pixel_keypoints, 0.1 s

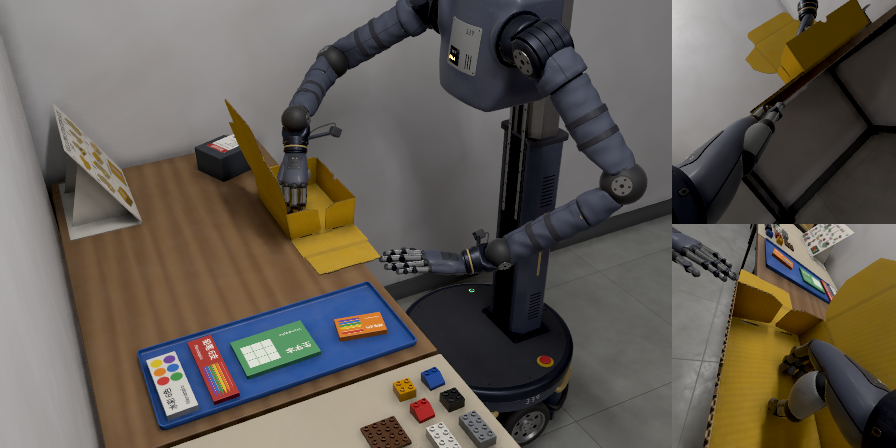R -85 -43 1844, 5 85 52, -9 52 -85, 44, tips 15 16 125, 21 75 125, 4 75 125, -12 74 121, -27 77 109. L 181 142 1738, -60 69 40, 80 51 33, 30, tips 55 -104 75, 27 -143 97, 4 -154 102, -17 -142 102, -40 -123 85. Base. Camera 1733, -5 -85 -52

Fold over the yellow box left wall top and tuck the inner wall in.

R462407502467460504463481500t500498500i500502500m500500500r500500500l500500500 L598540495574598496556582495t500500499i500500500m500501500r500497496
